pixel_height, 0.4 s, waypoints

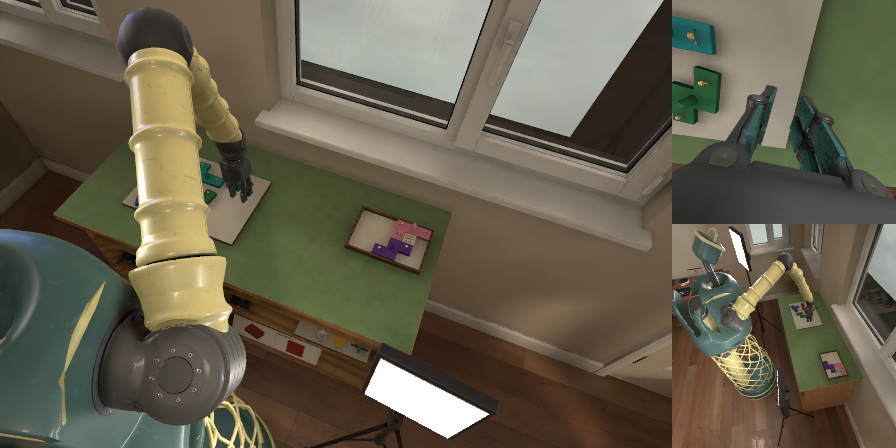R -246 1094 873, 1 100 0, 89 -1 -47, 31. Base. Camera 1200, 5 82 57, 100 -6 0

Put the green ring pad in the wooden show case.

R192187092500504501500 B500500500
